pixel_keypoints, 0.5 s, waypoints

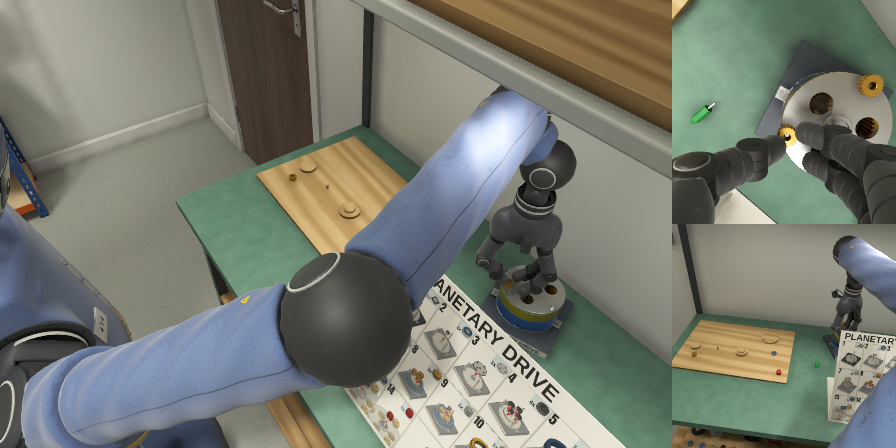R 316 100 921, 2 71 71, 97 15 -18, 11, tips 0 -9 173, 15 19 176, -15 28 178. Base. Camera 844, -2 -71 -71

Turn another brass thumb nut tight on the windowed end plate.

R688514498662588487682573510t500483504i500505502m500496500 B500500500
